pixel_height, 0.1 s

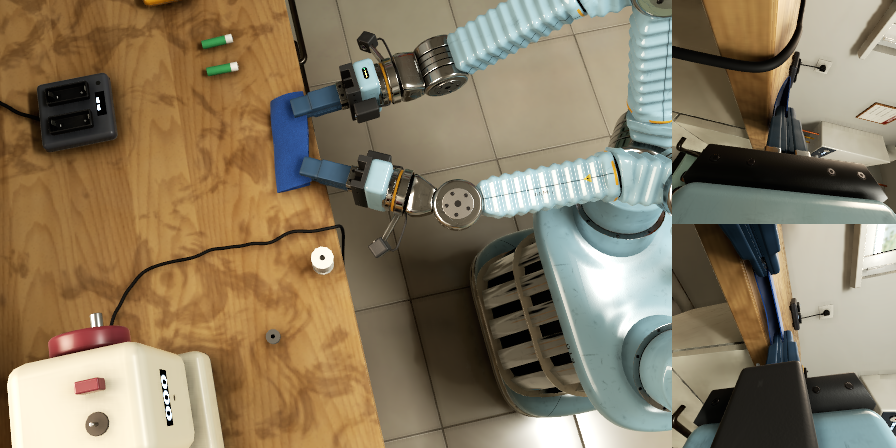R -61 904 435, -96 10 -26, -10 -99 -1, 2. L -44 904 337, -95 9 29, -10 -99 -1, 2. Camera 920, -1 96 27, 100 1 0

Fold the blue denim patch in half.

R299108017500500500511 L309168016500500500498
